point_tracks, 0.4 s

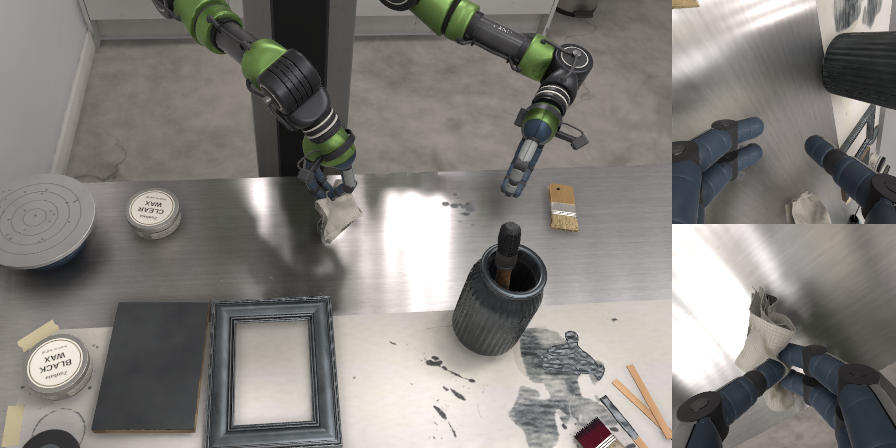R -14 -57 1100, -3 60 80, -90 -36 24, 0, tips 0 -8 145, 12 5 147, -12 4 147. L 313 -66 1098, -36 91 21, -32 10 -94, 32, tips 0 25 146, 12 -24 147, -12 -24 147. Camera 929, 4 -59 -81
0: (328.6, 143.6, 1.004)
1: (332.4, 192.7, 1.098)
2: (322.3, 188.8, 1.102)
3: (0.000, -0.008, 0.145)
4: (0.012, 0.005, 0.147)
5: (-0.012, 0.004, 0.147)
10: (540.2, 122.1, 1.072)
11: (510.3, 186.3, 1.073)
12: (511.7, 185.1, 1.122)
13: (0.000, 0.025, 0.146)
14: (0.012, -0.024, 0.147)
15: (-0.012, -0.024, 0.147)

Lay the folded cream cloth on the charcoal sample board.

0: (331.5, 135.1, 0.984)
1: (335.0, 185.7, 1.078)
2: (324.7, 181.7, 1.083)
3: (0.000, 0.018, 0.130)
4: (0.012, -0.016, 0.135)
5: (-0.012, -0.017, 0.135)
10: (540.1, 122.2, 1.072)
11: (510.3, 186.3, 1.073)
12: (511.7, 185.2, 1.122)
